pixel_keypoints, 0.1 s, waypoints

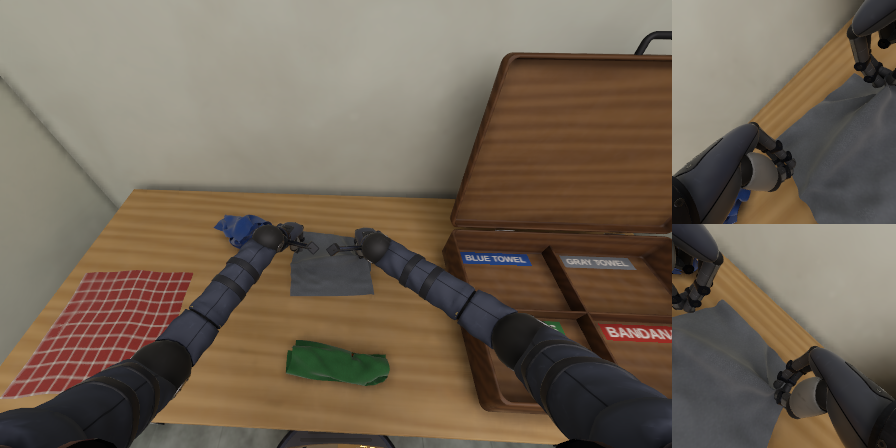R 76 91 843, 1 60 80, -5 -80 60, 0, tips 15 42 123, 23 55 125, 6 54 125, -10 43 56, -22 41 51. L -120 77 856, 0 60 80, -23 78 -59, 0, tips 15 -43 124, 24 -50 125, 6 -50 125, -10 -43 57, -22 -41 52. Base. Head 0 50. Camera 770, 0 -64 -77

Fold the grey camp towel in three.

R526509500t501509497i499494498m499496498r500500500l500500500 L457507499458555481465527516t500529502i502466501m501468501r500502506l501502506 B501500500 E500501
